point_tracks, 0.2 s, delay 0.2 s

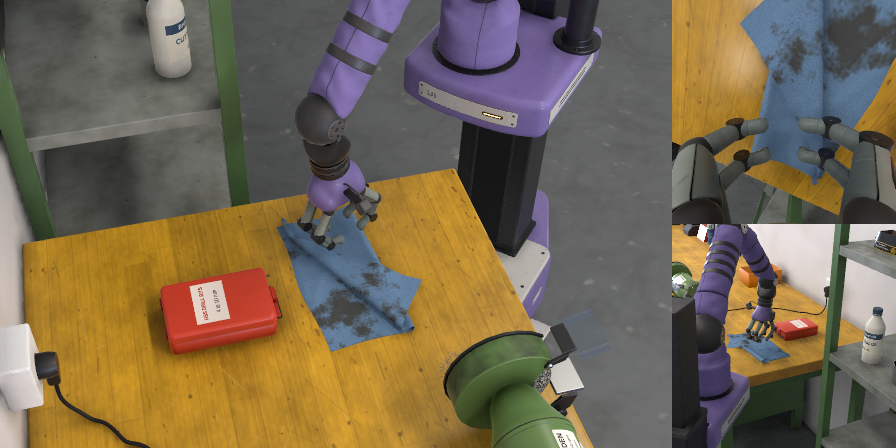R 14 10 1614, 14 65 75, -78 54 -31, 29, tips 18 -22 130, 18 22 130, -18 22 130, -18 -22 130. Camera 1201, -1 -71 -71
0: (332.8, 179.3, 1.524)
1: (354.9, 221.2, 1.622)
2: (331.6, 237.3, 1.606)
3: (0.018, -0.022, 0.130)
4: (0.018, 0.022, 0.130)
5: (-0.018, 0.022, 0.130)
6: (-0.018, -0.022, 0.130)

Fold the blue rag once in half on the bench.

0: (393.7, 195.7, 1.495)
1: (402.2, 238.4, 1.596)
2: (386.2, 258.0, 1.569)
6: (-0.018, -0.023, 0.131)
